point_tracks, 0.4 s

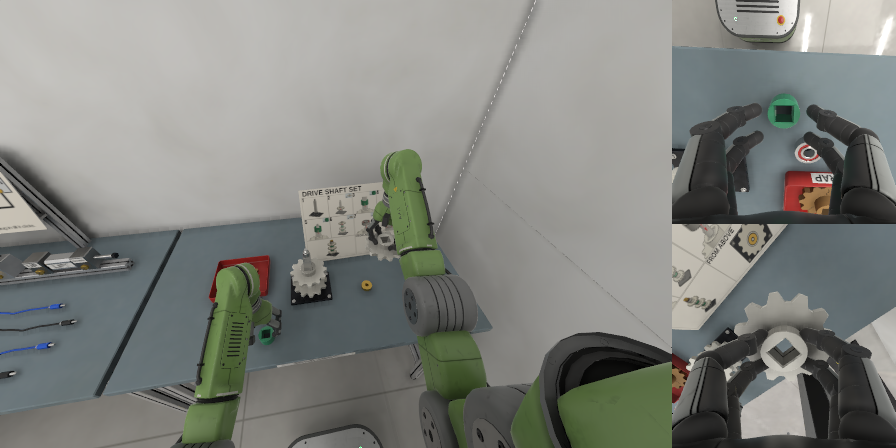R 155 52 702, 1 73 68, 86 34 -38, 33, tips 19 -24 145, 18 25 146, -18 24 146, -18 -24 145. L -219 318 676, 1 74 68, -99 12 -12, 49, tips 18 32 147, 18 -33 147, -18 -33 147, -18 33 147. Base. Camera 759, 0 -73 -68
0: (390.6, 209.9, 0.620)
1: (376.5, 236.5, 0.712)
2: (392.5, 242.7, 0.692)
3: (0.019, -0.024, 0.145)
4: (0.018, 0.025, 0.146)
5: (-0.018, 0.024, 0.146)
6: (-0.018, -0.024, 0.145)
10: (252.1, 309.4, 0.595)
11: (250.6, 330.3, 0.672)
12: (274.0, 326.3, 0.680)
13: (0.018, 0.032, 0.147)
14: (0.018, -0.033, 0.147)
15: (-0.018, -0.033, 0.147)
16: (-0.018, 0.033, 0.147)
base: (0.000, 0.000, 0.000)

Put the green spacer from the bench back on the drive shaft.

0: (390.7, 209.9, 0.619)
1: (378.6, 237.3, 0.708)
2: (390.3, 241.9, 0.694)
3: (0.018, 0.004, 0.133)
4: (0.020, -0.015, 0.125)
5: (-0.016, -0.014, 0.127)
6: (-0.016, 0.013, 0.127)
10: (255.4, 313.6, 0.615)
11: (253.1, 333.5, 0.691)
12: (276.0, 329.5, 0.700)
13: (0.018, 0.033, 0.147)
